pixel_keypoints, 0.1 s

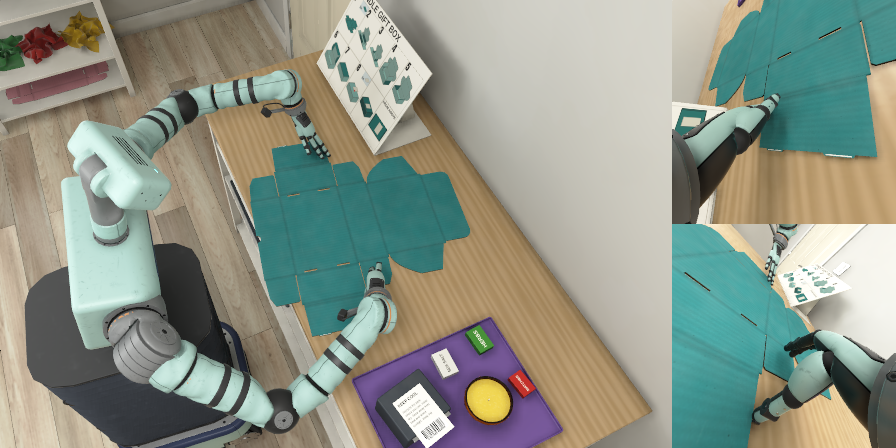R 92 160 1487, 3 31 95, 12 -94 31, 81, tips 11 -10 103, 18 89 104, 3 90 105. L -102 -241 1753, -19 40 90, -80 -60 10, 25, tips 47 -87 63, 22 -120 83, 2 -130 85. Base. Camera 2202, 1 -54 -84

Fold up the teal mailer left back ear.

R530584499528628500531569499t507499500i500499500m500499500 L464346498453372498462385499t500500499i501498496m503501499 B500500500
